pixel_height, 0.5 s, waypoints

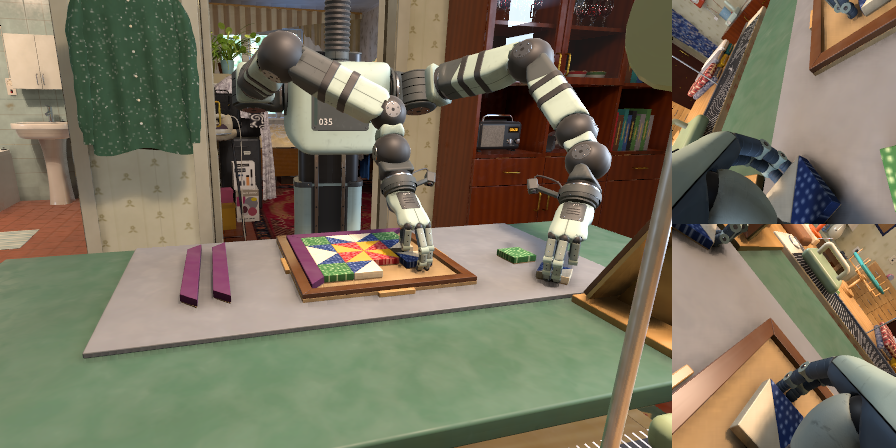R 143 271 733, 0 100 0, 26 0 -97, 60, tips 13 4 104, 20 75 106, 5 77 105, -8 34 53. L 375 275 686, 0 100 0, 56 1 83, 45, tips 13 -10 105, 20 -67 105, 5 -67 105, -8 -34 52. Base. Camera 297, 0 28 96, 100 -1 0

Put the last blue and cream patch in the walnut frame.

R411248036524499506500t500500500i500500500m500499500r500500503 L546254050500505500485t501483498i499510499m500510498r500500497 B500500500
